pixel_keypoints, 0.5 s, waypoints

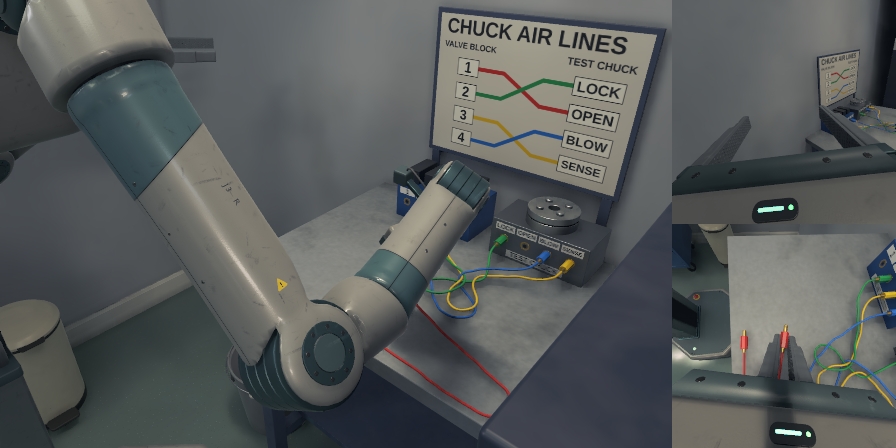R 101 89 943, -26 52 82, 85 -28 45, 14. L -300 -415 1256, 97 -7 23, 23 50 -83, 128. Base. Camera 629, -2 -87 -50

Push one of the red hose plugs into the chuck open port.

R626500514611546530622545512 L321239500375250500372229500 B500500500
